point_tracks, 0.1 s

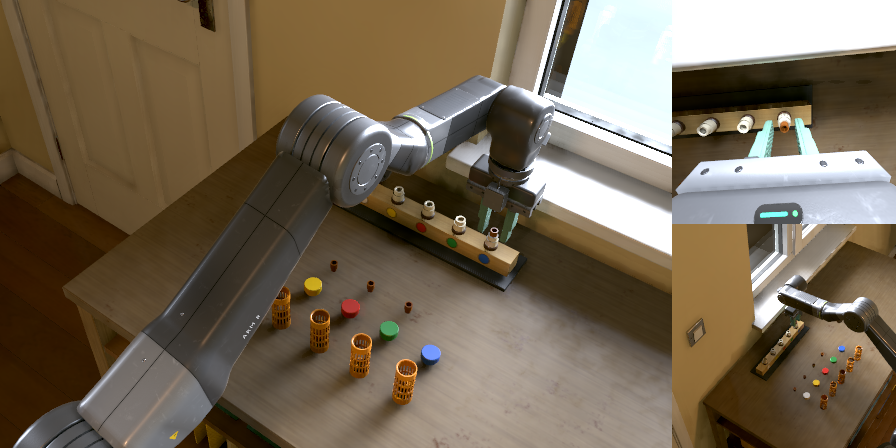R 263 7 1227, -3 71 70, 81 43 -40, 30. Base. Camera 940, 3 -71 -70
0: (507.7, 172.4, 1.143)
1: (480.3, 221.0, 1.237)
2: (507.4, 234.0, 1.217)
base: (0.000, 0.000, 0.000)

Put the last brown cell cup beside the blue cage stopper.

0: (507.6, 173.0, 1.143)
1: (481.4, 222.1, 1.236)
2: (506.3, 234.1, 1.218)
